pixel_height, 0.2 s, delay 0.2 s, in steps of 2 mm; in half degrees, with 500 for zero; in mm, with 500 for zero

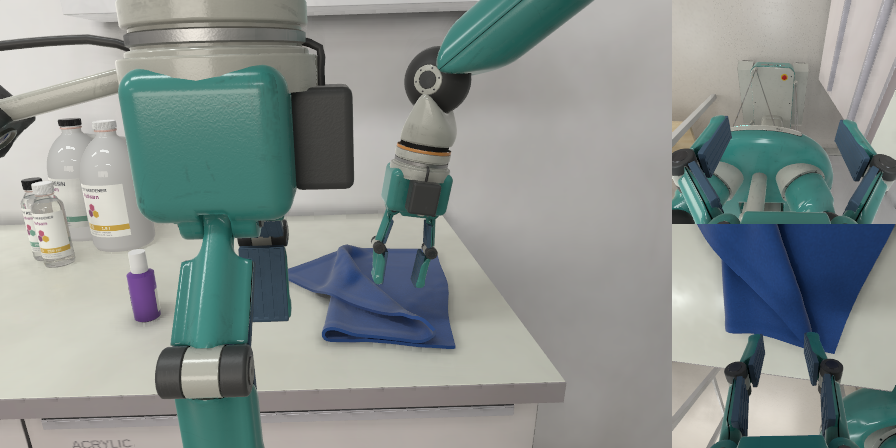R 72 248 547, -17 99 1, 98 17 6, 39. L -42 133 181, 0 100 0, -1 0 100, 96. Camera 1232, -1 32 95, 100 3 0

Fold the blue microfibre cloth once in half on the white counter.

R354255493502468492501 L251378549
